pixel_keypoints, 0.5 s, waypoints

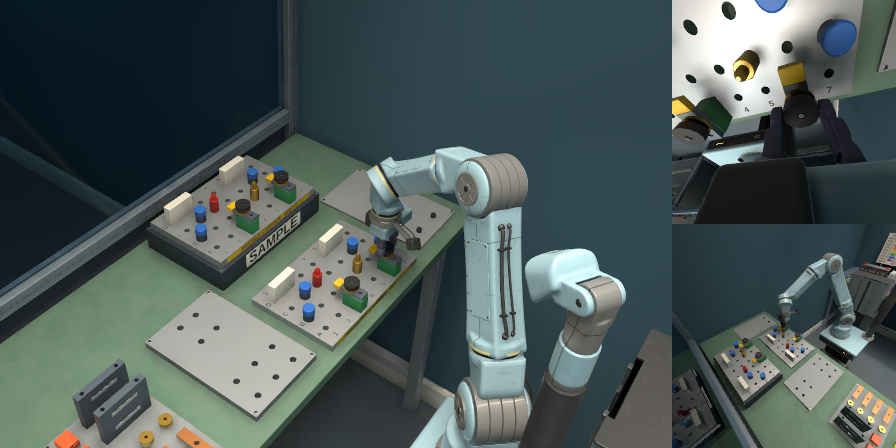R 104 57 1652, -3 75 66, 63 -49 60, 34. Base. Camera 2070, 4 -75 -66

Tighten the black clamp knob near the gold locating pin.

R547468508534526520553531496 B500501500
